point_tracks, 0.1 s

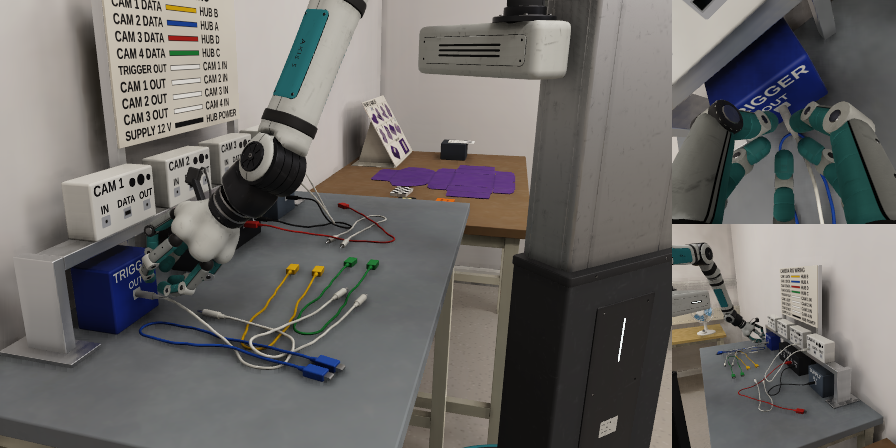R -259 74 862, -70 60 39, 66 75 3, 26, tips 0 -22 146, 21 -7 145, 12 17 145, -12 17 145, -20 -6 145. Base. Camera 401, 0 -96 -29
0: (210.8, 224.3, 0.815)
1: (150.8, 261.0, 0.861)
2: (171.7, 284.4, 0.862)
3: (0.000, -0.022, 0.146)
4: (0.021, -0.007, 0.145)
5: (0.012, 0.017, 0.145)
6: (-0.012, 0.017, 0.145)
7: (-0.020, -0.006, 0.145)
base: (0.000, 0.000, 0.000)

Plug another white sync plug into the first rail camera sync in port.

0: (228.2, 202.6, 0.807)
1: (175.0, 245.8, 0.861)
2: (194.2, 266.2, 0.859)
3: (0.000, -0.019, 0.145)
4: (0.018, -0.006, 0.143)
5: (0.010, 0.014, 0.143)
6: (-0.010, 0.014, 0.143)
7: (-0.016, -0.005, 0.143)
